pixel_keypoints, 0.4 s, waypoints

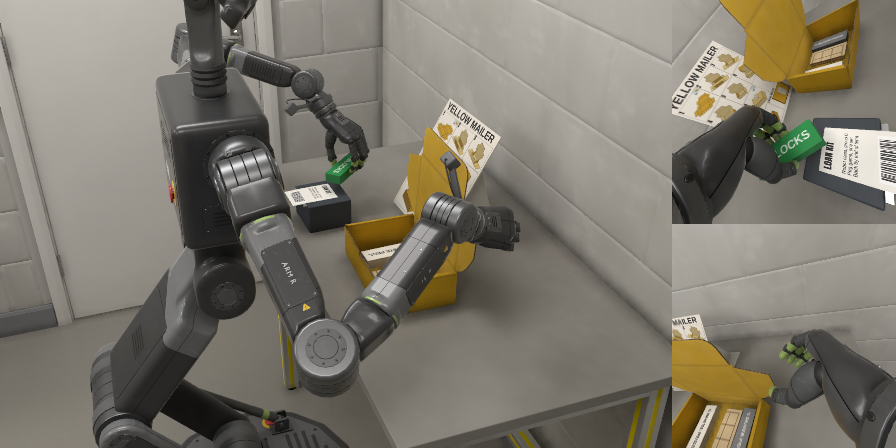R 271 6 1450, -6 20 98, 99 -7 8, 47, tips 15 15 124, 21 77 125, 4 78 125, -13 78 122, -27 80 109. L 22 -145 1944, 6 86 50, -84 -23 49, 37, tips 16 -18 124, 21 -70 126, 4 -70 125, -13 -69 122, -27 -66 109. Base. Camera 1802, -3 -86 -51

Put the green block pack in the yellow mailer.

R661483500628505500660502500t500500500i500500500m500500500r500500500l500500500 L519363465515428466528435465t500478495i500513497m500506498r501503500l500499500
